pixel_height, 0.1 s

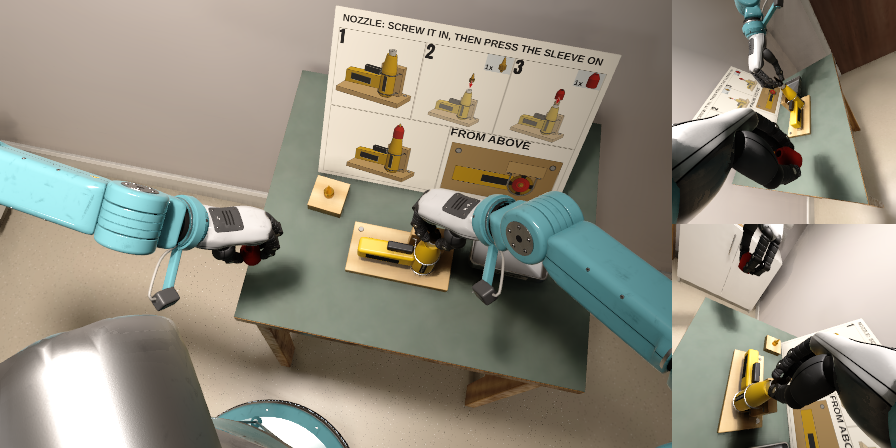R 146 813 294, 1 100 0, -73 0 69, 9, tips 17 33 124, 24 56 125, 6 58 125. L -117 796 263, 0 100 0, -93 0 -37, 20, tips 15 -28 124, 23 -63 125, 7 -62 125. Base. Camera 975, 0 93 36, 100 0 0

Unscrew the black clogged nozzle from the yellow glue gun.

R434233162500460500491t497516495i498495498m499493496 L250251179500500500485t502480494i499510497m500508497 B500500500
